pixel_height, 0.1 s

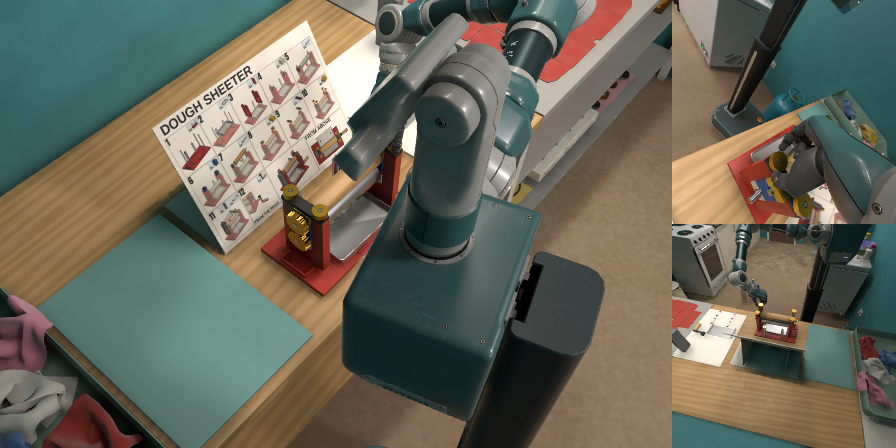R 117 1024 975, 1 100 0, -18 0 -98, 19, tips 13 22 124, 18 69 126, 6 44 69, -10 42 61, -22 41 55. Base. Camera 1220, 0 80 60, 100 0 0

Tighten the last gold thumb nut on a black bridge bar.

R393141196500500500492t485507500i513494500m500500500r500500500l500500500 B500500500
